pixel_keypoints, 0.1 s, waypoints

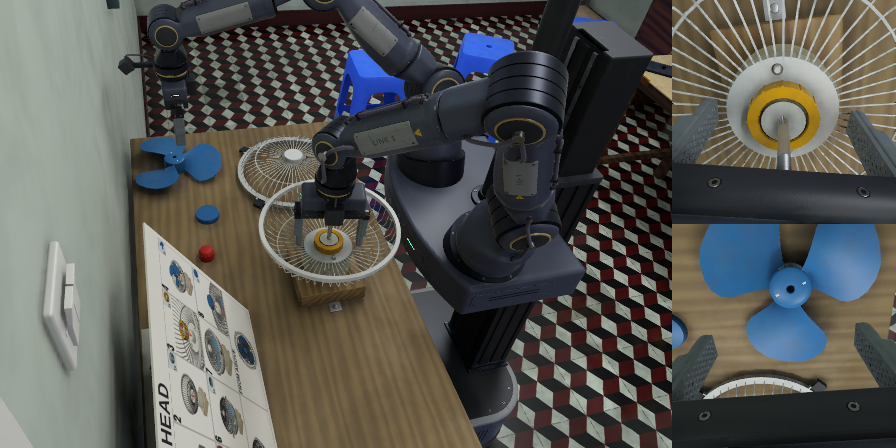R -347 -221 1250, -9 71 70, -28 -69 67, 110. L -13 27 1065, -8 71 70, 99 1 10, 103. Base. Camera 1678, 9 -71 -70

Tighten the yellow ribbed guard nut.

R336277500 L497449500522520500461520501 B500500500
